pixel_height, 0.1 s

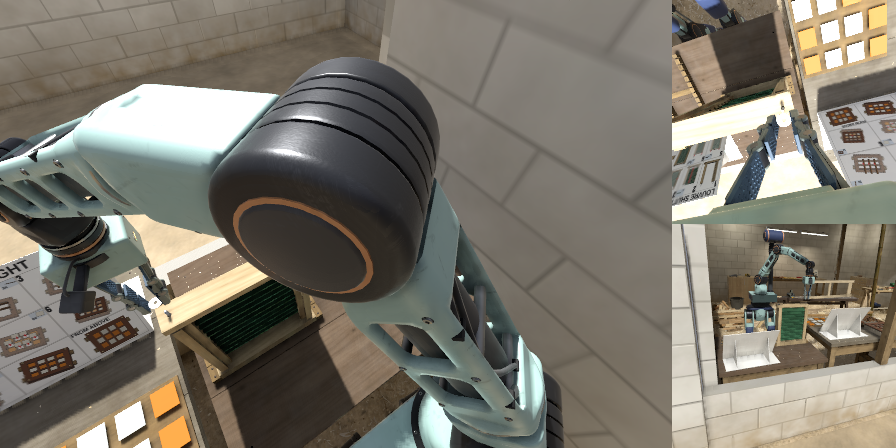R -314 496 212, 0 100 -1, -84 0 -54, 21. Base. Camera 948, 1 79 61, 100 -1 0

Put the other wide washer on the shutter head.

R157304429501499500497 B500500500
